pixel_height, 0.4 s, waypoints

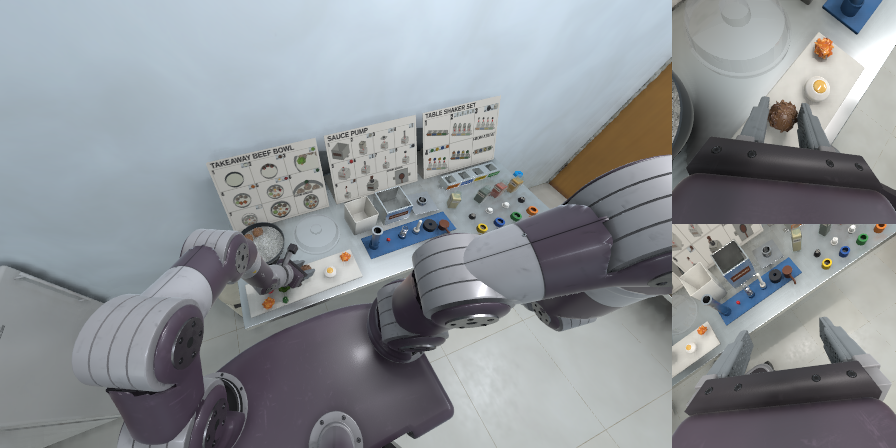R 390 583 265, 7 75 66, 99 0 -10, 94. L -108 818 366, 41 77 49, 76 1 -65, 41. Base. Camera 884, 0 83 56, 100 0 0

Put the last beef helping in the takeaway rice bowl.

R488265301500500500500 L277235109499512500497 B500500500
